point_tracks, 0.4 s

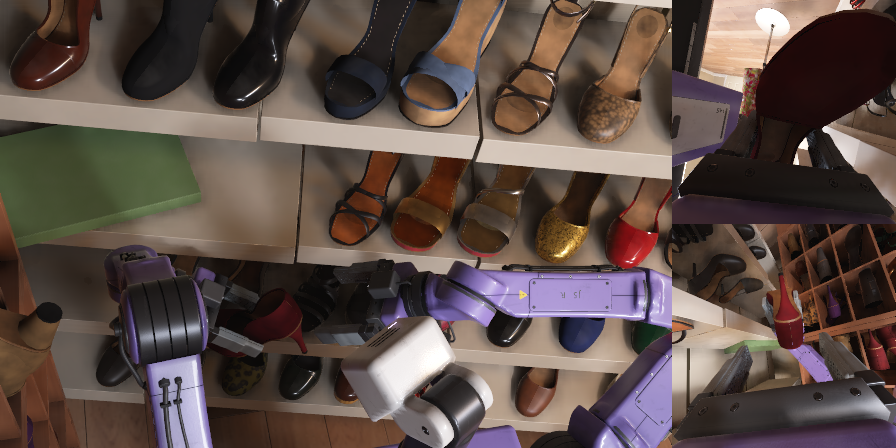R 0 115 1294, -85 12 51, -25 77 -59, 94. L -121 161 1406, 87 41 28, 16 -76 62, 66. Camera 1479, 10 -59 -80
0: (409.9, 297.4, 1.232)
1: (344.5, 271.7, 1.328)
2: (324.3, 337.2, 1.260)
10: (186.3, 296.6, 1.372)
11: (262.7, 303.9, 1.433)
12: (250.9, 350.4, 1.379)

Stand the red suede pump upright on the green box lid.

0: (365.5, 312.6, 1.259)
1: (308.1, 282.0, 1.356)
2: (280.9, 345.1, 1.290)
10: (186.2, 296.6, 1.371)
11: (262.1, 306.4, 1.429)
12: (251.6, 347.6, 1.382)
